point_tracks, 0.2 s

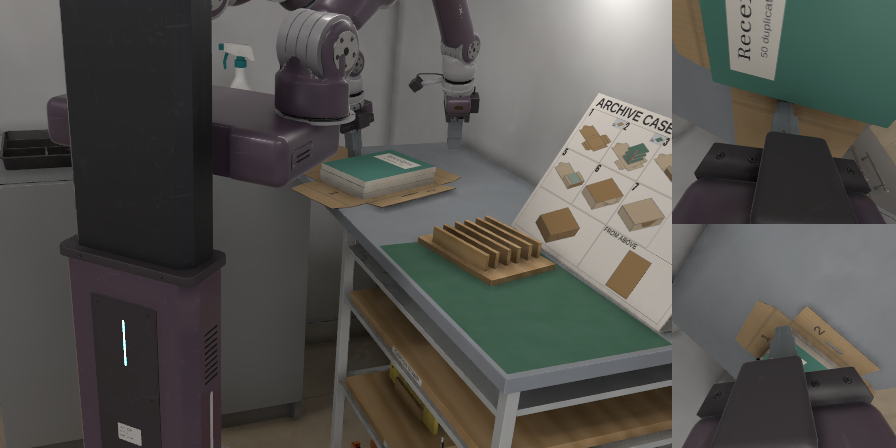R 258 -178 1662, 3 82 57, -6 57 -82, 0. L 43 -162 1769, 9 87 49, -77 37 -52, 0. Base. Camera 552, 5 -92 -38
0: (456.4, 91.3, 1.594)
1: (452.7, 139.5, 1.670)
2: (453.3, 143.9, 1.654)
10: (349.3, 104.9, 1.711)
11: (350.3, 155.0, 1.764)
12: (356.8, 152.2, 1.774)
base: (0.000, 0.000, 0.000)

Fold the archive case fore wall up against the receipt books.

0: (456.0, 92.6, 1.575)
1: (449.8, 142.3, 1.648)
2: (451.9, 146.6, 1.631)
10: (348.9, 113.2, 1.719)
11: (350.4, 162.6, 1.773)
12: (356.8, 159.6, 1.784)
